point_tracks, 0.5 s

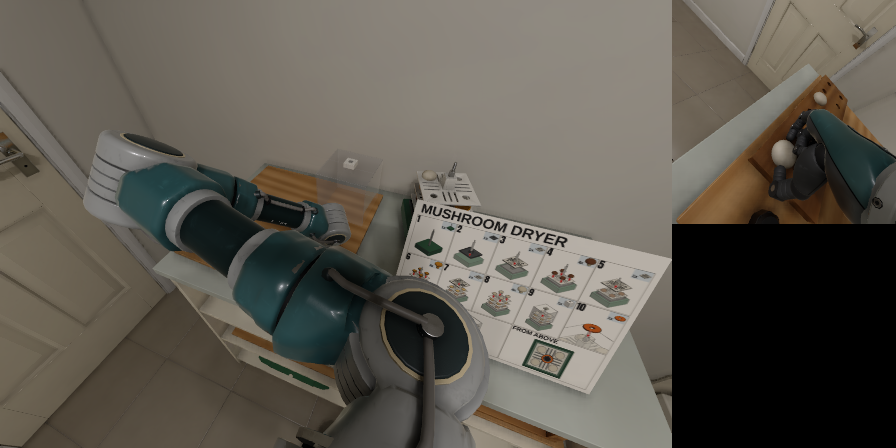R -114 141 676, 0 71 70, -99 -9 10, 25, tips 16 19 106, 17 74 107, 6 44 74, -10 40 66, -21 39 60. Base. Head -68 45. Camera 614, 0 -71 -71
0: (284.6, 247.6, 0.592)
1: (299.5, 278.5, 0.674)
2: (282.5, 276.5, 0.678)
3: (0.016, 0.019, 0.106)
4: (0.017, 0.074, 0.107)
5: (0.006, 0.044, 0.074)
6: (-0.010, 0.040, 0.066)
7: (-0.021, 0.039, 0.060)
base: (0.000, 0.000, 0.000)
head: (-1.186, 0.785)

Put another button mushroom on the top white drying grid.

0: (284.6, 248.6, 0.592)
1: (298.6, 278.9, 0.675)
2: (283.5, 277.1, 0.679)
3: (0.016, 0.022, 0.105)
4: (0.017, 0.069, 0.106)
5: (0.006, 0.044, 0.072)
6: (-0.010, 0.040, 0.064)
7: (-0.021, 0.039, 0.058)
